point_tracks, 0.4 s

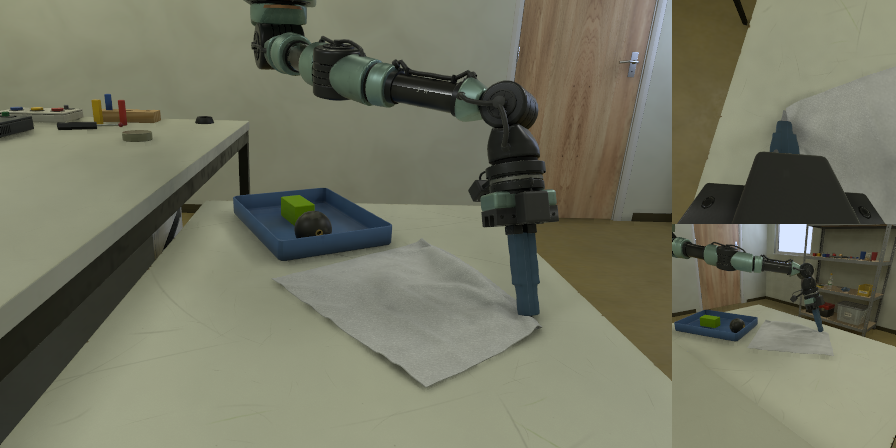R 232 98 616, 7 100 -7, -98 6 -18, 0. Camera 1019, 2 -95 -32
0: (517.5, 205.8, 0.624)
1: (534.4, 303.5, 0.618)
2: (519.3, 304.9, 0.614)

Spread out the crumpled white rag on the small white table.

0: (511.0, 173.5, 0.641)
1: (526.4, 266.3, 0.656)
2: (498.3, 268.9, 0.646)
